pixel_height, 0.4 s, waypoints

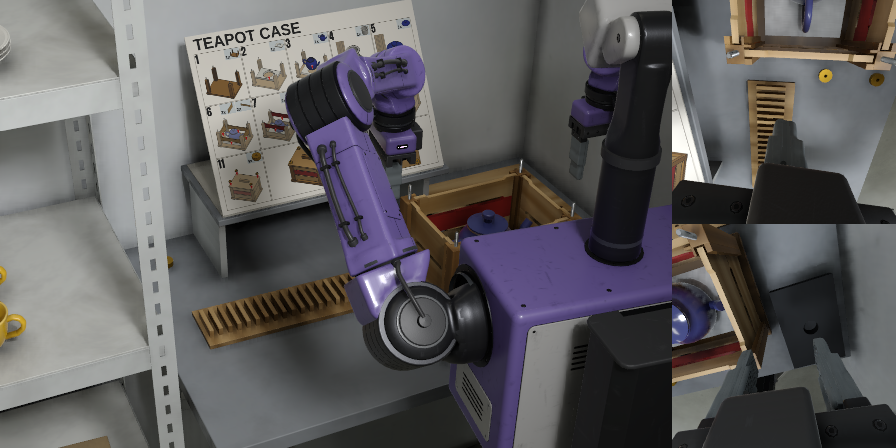R 443 919 1609, 0 100 1, 94 0 34, 58. L 94 922 1530, 0 100 0, 28 0 -96, 0. Base. Camera 1133, 0 54 84, 100 -1 0

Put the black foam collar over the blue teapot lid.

R607254065499490499500 L389190211500500500500 B500500500
